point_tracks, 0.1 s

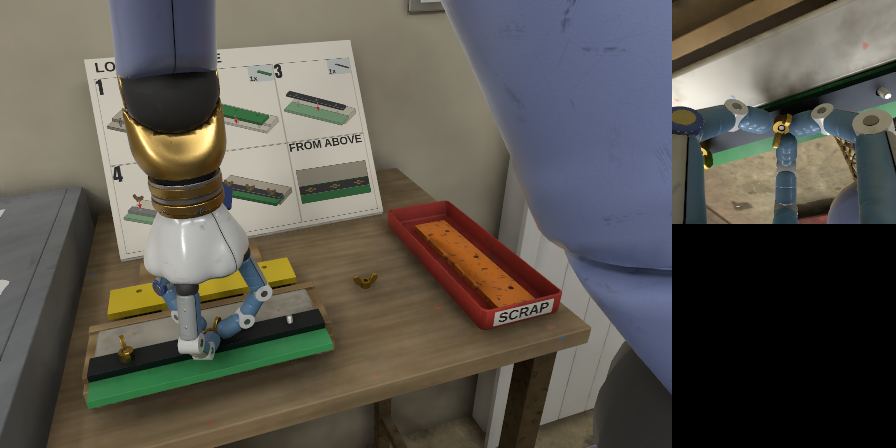R -123 115 495, 2 89 46, 84 24 -49, 14, tips 0 -19 131, 11 7 132, -9 8 132. Base. Camera 381, -2 -89 -46
0: (194.1, 232.5, 0.439)
1: (200.2, 332.1, 0.503)
2: (224.6, 343.9, 0.486)
3: (0.000, -0.019, 0.131)
4: (0.011, 0.007, 0.132)
5: (-0.009, 0.008, 0.132)
base: (0.000, 0.000, 0.000)

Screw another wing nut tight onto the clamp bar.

0: (193.8, 231.7, 0.439)
1: (184.5, 333.0, 0.501)
2: (240.3, 341.7, 0.488)
3: (0.000, -0.030, 0.133)
4: (0.028, 0.015, 0.132)
5: (-0.027, 0.016, 0.133)
